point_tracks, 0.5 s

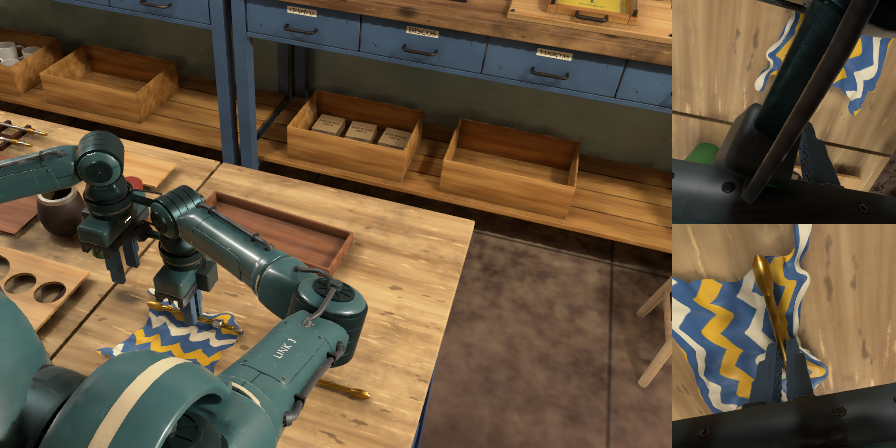R -230 144 1060, -4 77 63, 32 -59 74, 7. L -335 70 1048, -4 77 64, -32 59 -74, 30. Base. Camera 816, 4 -77 -63
0: (183.9, 257.2, 0.984)
1: (187.6, 318.3, 1.050)
2: (195.7, 306.9, 1.070)
10: (110.9, 207.5, 0.972)
11: (115.4, 277.0, 1.030)
12: (132.9, 257.0, 1.066)
base: (0.000, 0.000, 0.000)

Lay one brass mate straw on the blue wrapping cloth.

0: (184.0, 262.1, 0.990)
1: (188.0, 322.1, 1.057)
2: (195.4, 311.6, 1.075)
